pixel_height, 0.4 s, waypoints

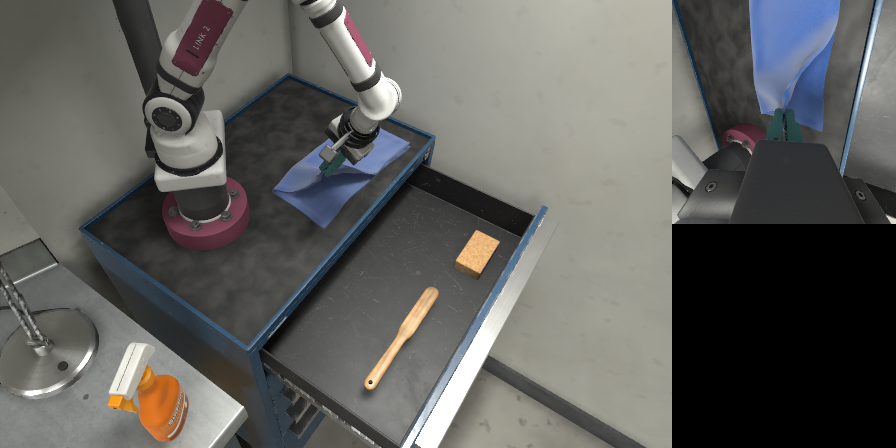R -13 678 704, -35 89 29, 65 45 -61, 4. Camera 920, 0 77 64, 100 -1 0

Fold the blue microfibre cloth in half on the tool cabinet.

R328181229506486504496
